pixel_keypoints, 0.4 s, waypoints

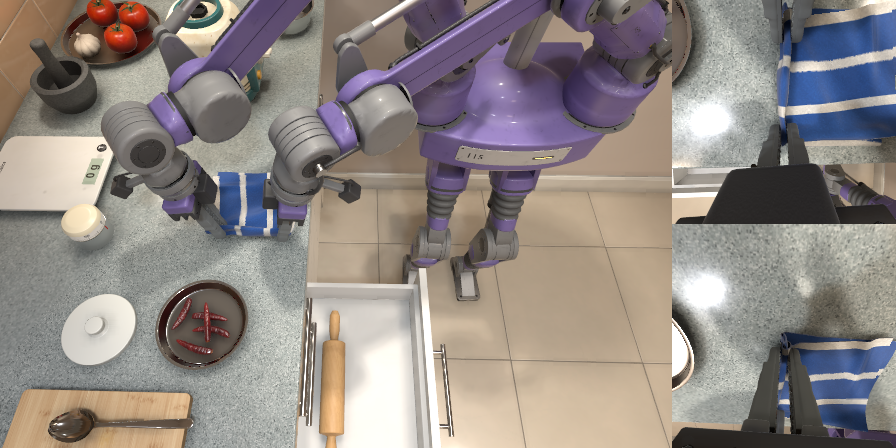R -199 6 743, 19 47 86, 2 -88 48, 9. L -90 12 738, -21 46 86, -5 -89 46, 7. Camera 1090, -2 -51 -86

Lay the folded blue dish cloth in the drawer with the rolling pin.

R350442513383509512385491509 L454457506446499507446524503
